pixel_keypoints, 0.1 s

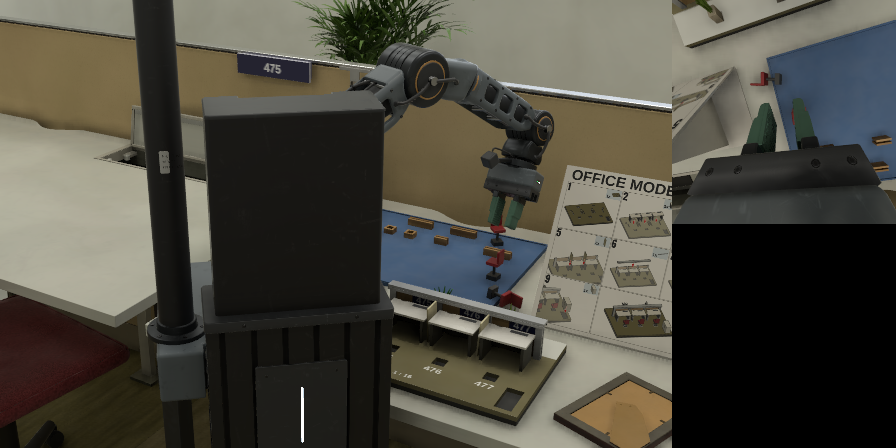R 322 -7 1732, -28 96 -4, -82 -22 53, 24. Base. Camera 812, 0 -92 -39

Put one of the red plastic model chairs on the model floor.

R686414517678505516657496516 B500500500
